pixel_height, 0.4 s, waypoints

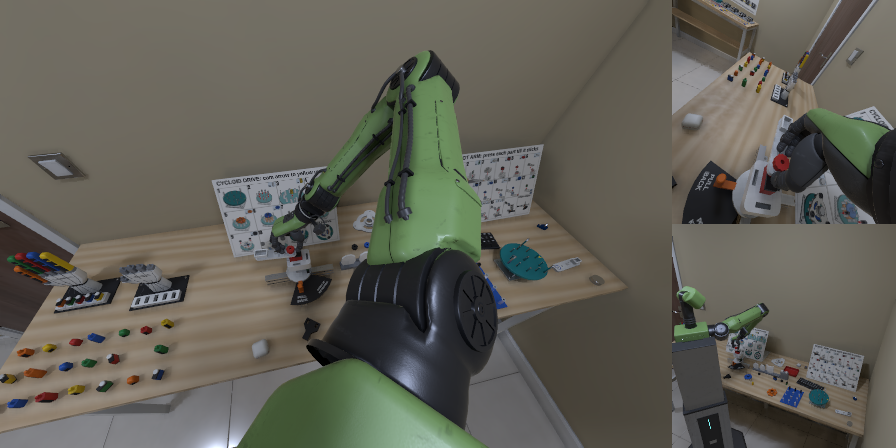R -139 564 377, -1 100 -8, -100 -1 3, 31, tips 14 23 125, 24 69 125, 6 69 126, -10 40 62. Base. Head -58 50. Camera 756, 0 77 64, 100 0 0

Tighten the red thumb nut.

R289248193506483498499t500501500i500501500m500501500r500500504 B500500500
